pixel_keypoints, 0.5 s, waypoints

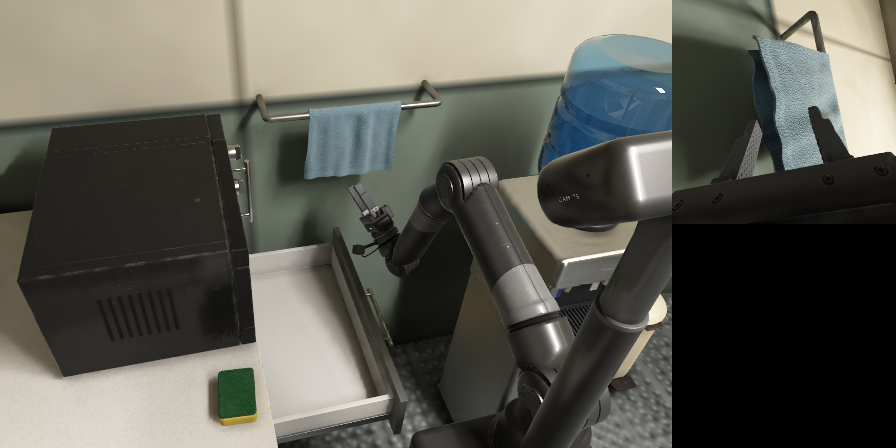R 51 -90 1447, -55 -83 -9, 19 -3 -98, 56. Camera 1824, 4 -76 -65

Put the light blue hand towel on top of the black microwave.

R529462498501405492508402492
